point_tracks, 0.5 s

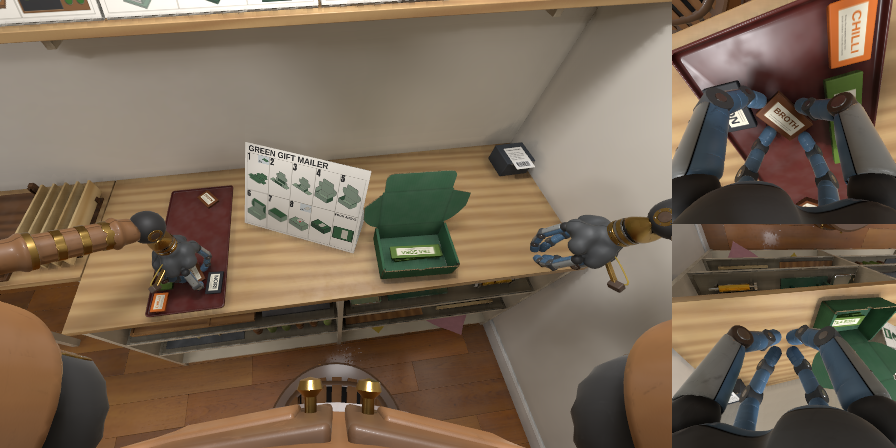R 571 80 812, -28 32 91, -74 -67 1, 18, tips 0 -19 179, 18 0 178, 0 19 178, -19 0 179. L -469 160 966, 0 54 84, -81 49 -32, 47, tips 0 35 179, 47 0 179, 0 -31 179, -47 0 179. Base. Head 1 57. Camera 922, 0 -54 -84
0: (587.2, 240.5, 0.703)
1: (546.4, 256.6, 0.812)
2: (536.1, 247.2, 0.812)
3: (0.000, -0.019, 0.179)
4: (0.018, 0.000, 0.178)
5: (0.000, 0.019, 0.178)
6: (-0.019, 0.000, 0.179)
10: (175.9, 255.4, 0.865)
11: (182.7, 277.2, 0.956)
12: (202.2, 266.2, 0.977)
13: (0.000, 0.035, 0.179)
14: (0.047, 0.000, 0.179)
15: (0.000, -0.031, 0.179)
16: (-0.047, 0.000, 0.179)
base: (0.000, 0.000, 0.000)
head: (0.020, 0.999)

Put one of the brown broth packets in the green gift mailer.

0: (586.9, 240.3, 0.703)
1: (546.2, 256.4, 0.812)
2: (535.8, 246.9, 0.812)
4: (0.019, 0.000, 0.178)
5: (0.000, 0.019, 0.179)
10: (171.4, 252.2, 0.843)
11: (181.4, 273.4, 0.937)
12: (196.0, 265.2, 0.952)
13: (0.000, 0.008, 0.166)
14: (0.013, 0.001, 0.165)
15: (0.000, -0.003, 0.162)
16: (-0.012, 0.001, 0.165)
